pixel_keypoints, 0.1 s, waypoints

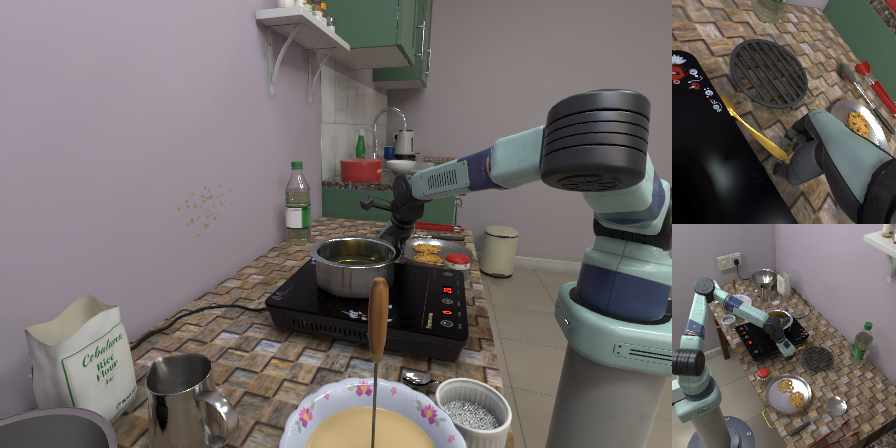R 131 118 887, -6 100 6, -16 -7 98, 14, tips 15 26 124, 15 67 126, 6 43 74, -10 40 66, -22 39 60. Camera 380, 0 -96 -27

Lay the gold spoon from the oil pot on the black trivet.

R551502500551572496546567505t500500500i501500500m500500500r500500499l501500499
